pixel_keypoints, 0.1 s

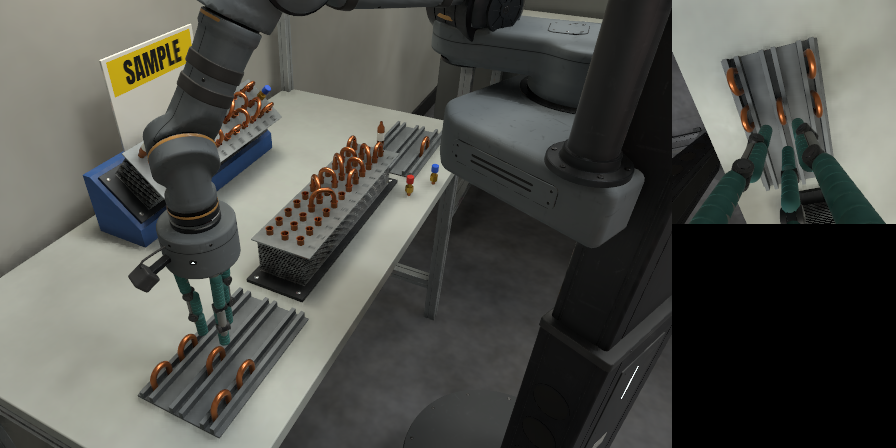R -177 152 797, 1 80 60, -100 3 -3, 31. Base. Camera 678, 0 -80 -60

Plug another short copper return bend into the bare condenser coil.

R370559501400648500366650500 B500500500
